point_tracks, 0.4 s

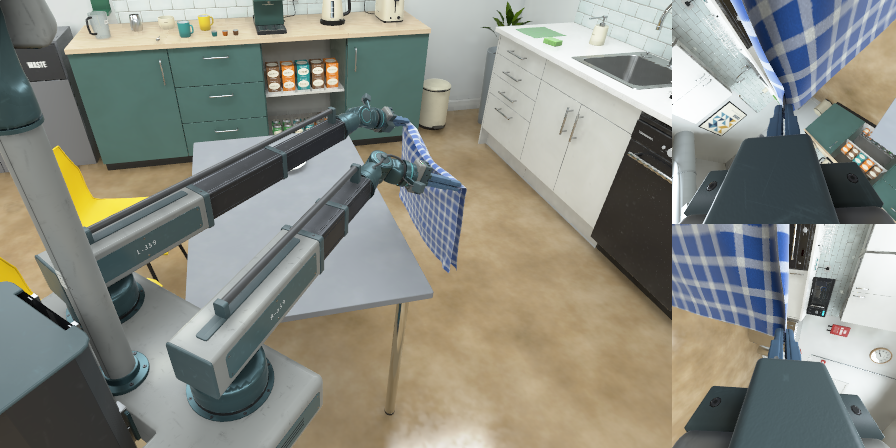R 323 -104 1274, 92 16 36, 33 -81 -49, 2. L 234 -348 1607, 70 -9 71, -56 54 62, 2. Camera 1763, 0 -80 -59
0: (416.1, 175.7, 1.231)
1: (452.3, 188.0, 1.280)
2: (456.0, 181.0, 1.269)
10: (381.5, 118.7, 1.521)
11: (401.5, 123.2, 1.614)
12: (405.7, 118.8, 1.600)

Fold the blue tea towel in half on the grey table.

0: (415.5, 175.3, 1.232)
1: (451.7, 187.6, 1.280)
2: (455.4, 180.6, 1.269)
10: (381.1, 118.5, 1.522)
11: (401.2, 122.8, 1.613)
12: (405.0, 118.8, 1.601)
